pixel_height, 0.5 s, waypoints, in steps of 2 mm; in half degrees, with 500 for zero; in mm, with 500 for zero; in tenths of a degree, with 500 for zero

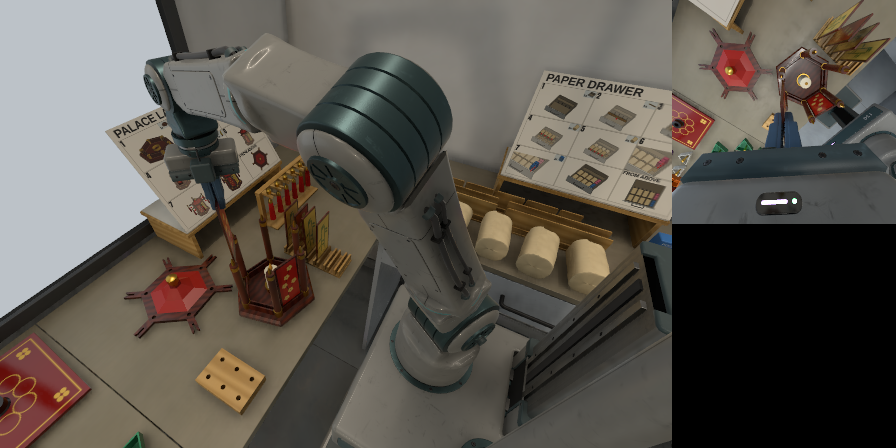R -224 392 463, 0 100 0, 97 0 26, 3. Base. Camera 1525, 1 70 72, 100 -1 0

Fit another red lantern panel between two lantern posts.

R228236517500500500497 B500500500
